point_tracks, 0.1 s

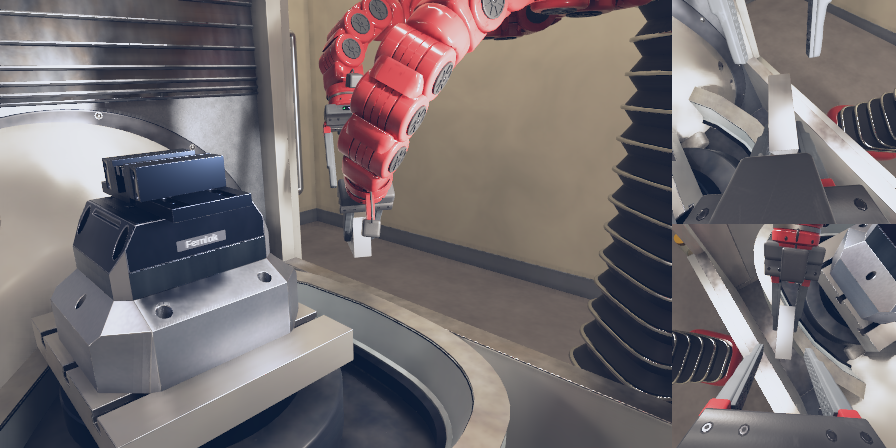R 31 -80 855, 9 99 -14, -99 7 -10, 60. L 41 16 821, -4 52 86, 99 -8 9, 30. Camera 432, -3 -96 -29
0: (345.9, 115.2, 0.872)
1: (373.6, 177.1, 0.859)
2: (330.0, 180.0, 0.851)
10: (364.5, 192.7, 0.718)
11: (372.5, 230.9, 0.823)
12: (344.1, 233.4, 0.818)

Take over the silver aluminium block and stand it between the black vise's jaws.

0: (345.6, 114.0, 0.872)
1: (373.8, 175.8, 0.859)
2: (330.2, 178.9, 0.851)
10: (364.5, 192.0, 0.716)
11: (364.1, 230.7, 0.820)
12: (352.5, 231.7, 0.818)
